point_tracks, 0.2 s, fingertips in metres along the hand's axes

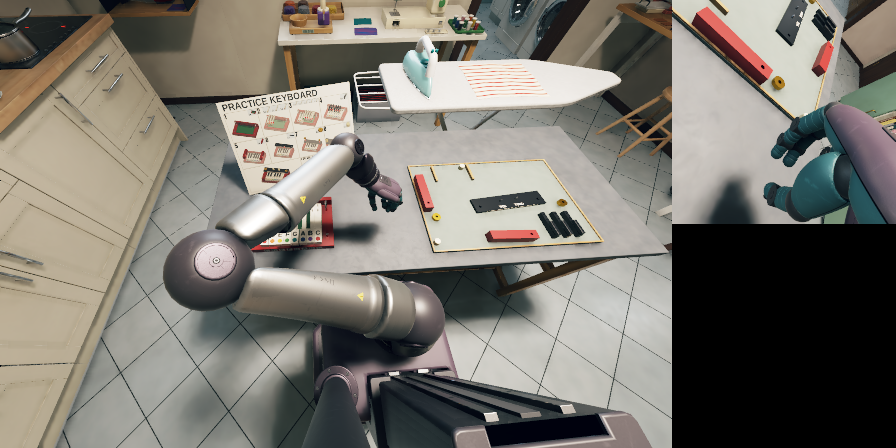R 136 -51 668, 0 61 79, 100 -4 3, 23, tips 15 28 125, 24 66 126, 7 66 125, -10 40 66, -22 39 59. Base. Head -4 60. Camera 666, 0 -50 -87
0: (387.9, 174.4, 0.573)
1: (373.3, 206.1, 0.668)
2: (387.7, 205.5, 0.669)
3 thumb: (0.015, 0.028, 0.125)
4 index: (0.024, 0.066, 0.126)
5 middle: (0.007, 0.066, 0.125)
6 ring: (-0.010, 0.040, 0.066)
7 little: (-0.022, 0.039, 0.059)
base: (0.000, 0.000, 0.000)
head: (-0.077, 1.048)

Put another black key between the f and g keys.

0: (422.2, 175.4, 0.572)
1: (402.9, 206.5, 0.668)
2: (417.2, 205.7, 0.669)
5 middle: (0.007, 0.065, 0.125)
7 little: (-0.021, 0.039, 0.059)
